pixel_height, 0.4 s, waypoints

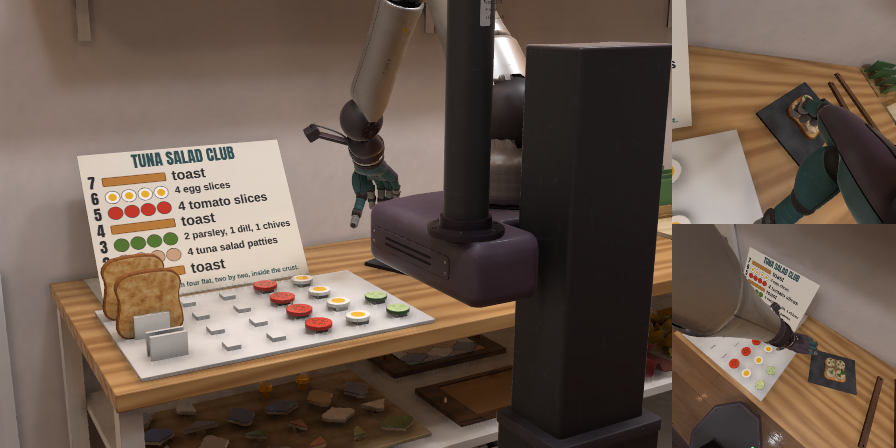R 52 386 1593, -6 100 2, 32 0 95, 96, tips 15 -23 116, 21 120 115, 4 121 116, -12 124 111, -29 119 90. Base. Camera 529, 0 24 97, 100 1 0

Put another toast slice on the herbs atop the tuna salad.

R319219157509525519500t500495497i500502499m500502499r500501500l500500500 B500500500
